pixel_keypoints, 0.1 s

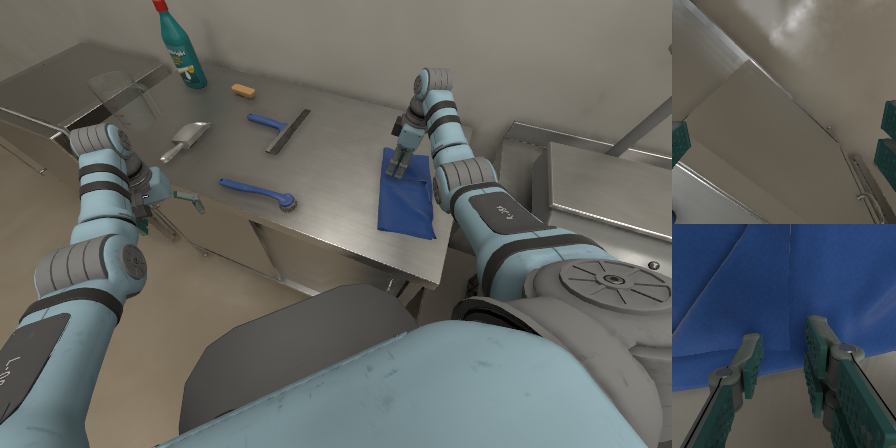R 172 -163 721, -13 54 83, -36 76 -54, 30. L -396 -11 628, 0 53 85, -93 32 -20, 120. Camera 564, 0 -53 -85

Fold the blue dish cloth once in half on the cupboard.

R575366520561410514558424521 L308444500
